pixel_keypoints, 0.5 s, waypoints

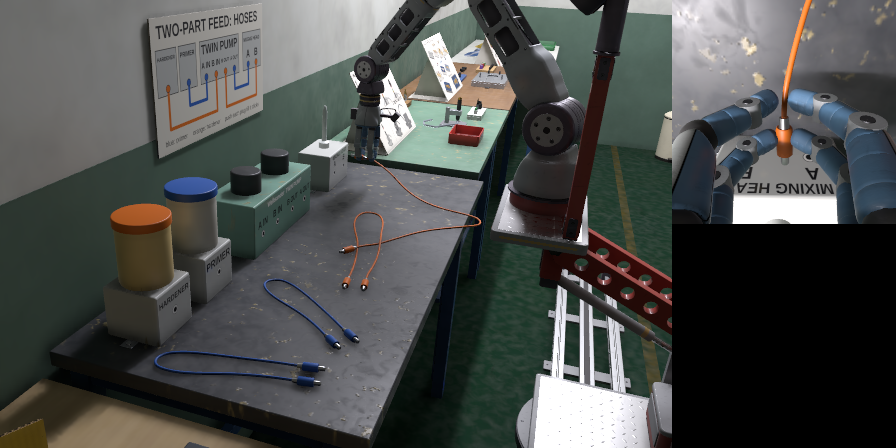R 90 -203 1873, -4 92 39, -28 36 -89, 7, tips 18 -11 146, 18 11 146, -18 13 147, -18 -13 147. Base. Camera 654, 4 -92 -39

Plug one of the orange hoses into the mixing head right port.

R531339505529397503528400507i500499500m500484494r500517493 B500500500
